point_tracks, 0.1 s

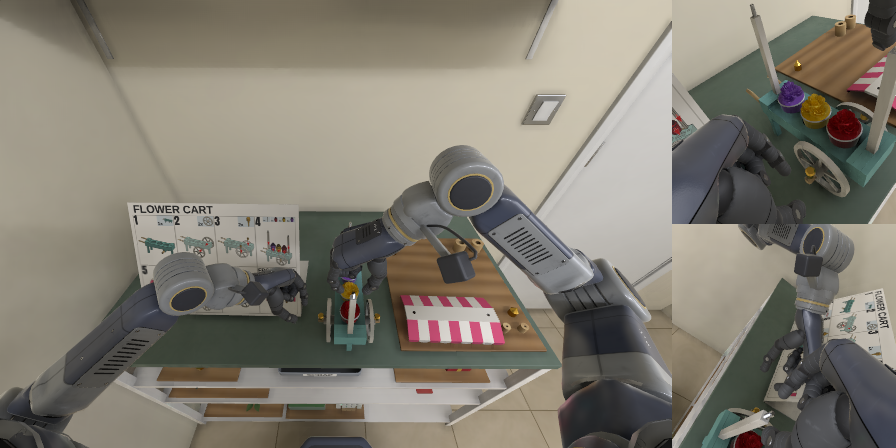R 30 110 402, -2 75 66, -100 -4 2, 17, tips 15 24 124, 15 69 125, 7 44 74, -10 40 66, -22 39 60. L -81 181 503, 36 80 47, -43 60 -68, 14, tips 15 -26 124, 15 -68 126, 7 -44 74, -10 -40 66, -22 -40 59. Base. Head 0 41. Camera 606, 0 -75 -66
0: (358.4, 236.9, 0.323)
1: (363.3, 287.5, 0.401)
2: (341.5, 286.6, 0.402)
3: (0.015, 0.024, 0.124)
4: (0.015, 0.069, 0.125)
5: (0.007, 0.044, 0.074)
6: (-0.010, 0.040, 0.066)
7: (-0.022, 0.039, 0.060)
10: (269.2, 267.9, 0.446)
11: (292.6, 314.6, 0.491)
12: (301.3, 301.1, 0.514)
13: (0.015, -0.026, 0.124)
14: (0.015, -0.068, 0.126)
15: (0.007, -0.044, 0.074)
16: (-0.010, -0.040, 0.066)
17: (-0.022, -0.040, 0.059)
base: (0.000, 0.000, 0.000)
head: (0.000, 0.721)

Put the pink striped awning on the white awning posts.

0: (359.7, 228.0, 0.312)
1: (364.5, 281.8, 0.391)
2: (342.1, 280.8, 0.391)
5: (0.007, 0.045, 0.074)
10: (269.2, 267.9, 0.446)
11: (292.5, 314.7, 0.491)
12: (301.3, 301.1, 0.515)
15: (0.006, -0.044, 0.074)
